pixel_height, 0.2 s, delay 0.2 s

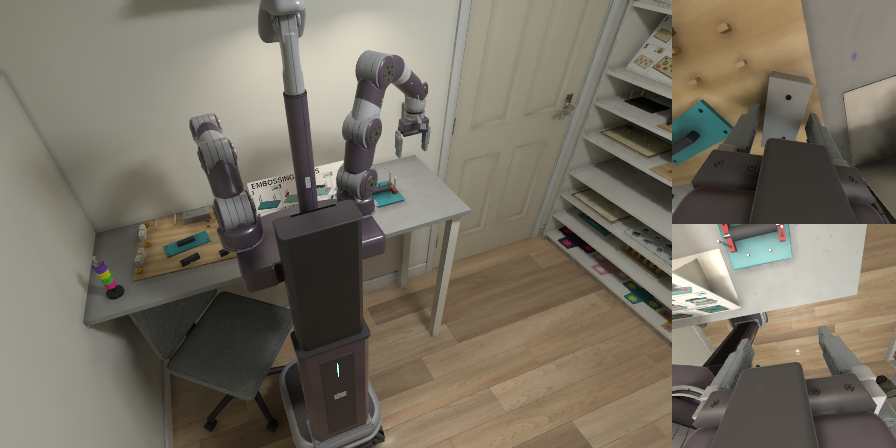R 234 765 1300, 0 100 0, 94 0 34, 94. L -473 1051 1243, 0 100 0, 98 0 -21, 68. Base. Camera 1094, -3 65 76, 100 5 0

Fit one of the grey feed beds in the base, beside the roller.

R411149329 L231226044500500500461 B500500500
